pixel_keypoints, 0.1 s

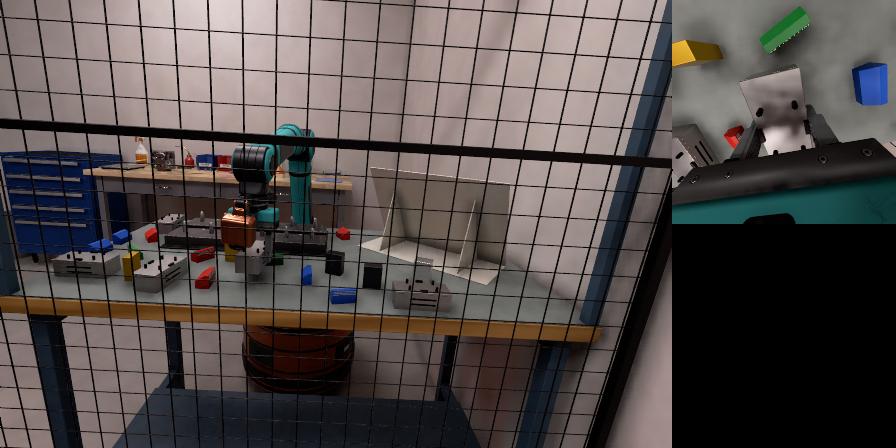R -200 79 800, -6 97 25, 100 7 -5, 56. Base. Camera 346, 6 -97 -25

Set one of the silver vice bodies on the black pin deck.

R428447538416515547438520527 B500500500
